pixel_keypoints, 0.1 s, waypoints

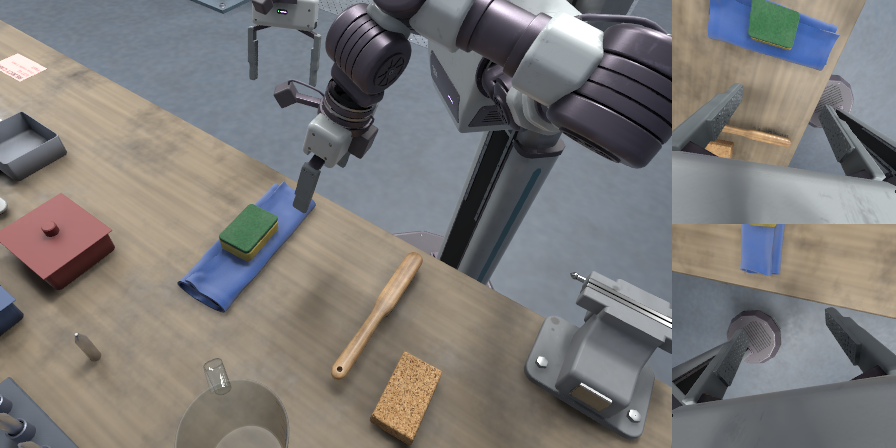R -101 -281 841, -10 86 50, -99 -15 7, 104. L -21 -67 663, -24 54 80, 49 -64 58, 104. Camera 652, 5 -65 -76

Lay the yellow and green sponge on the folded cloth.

done
